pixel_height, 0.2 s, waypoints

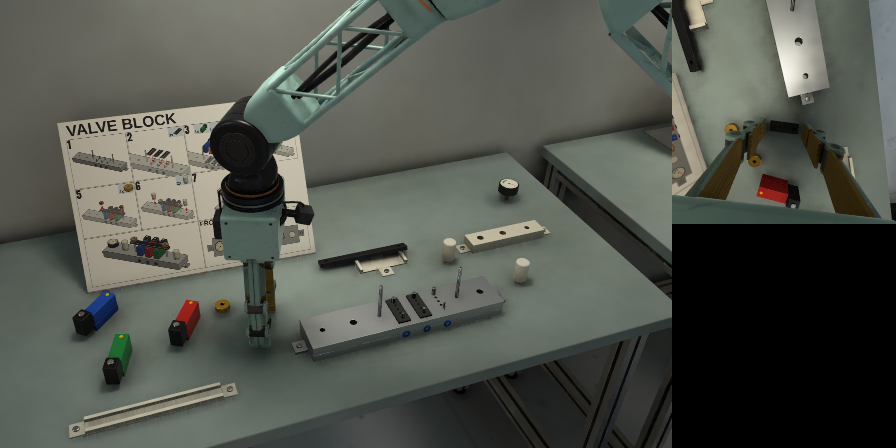R -112 790 840, 1 100 0, -3 0 -100, 72. Camera 823, 1 58 81, 100 -1 0

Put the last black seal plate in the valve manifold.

R262320026500499501499
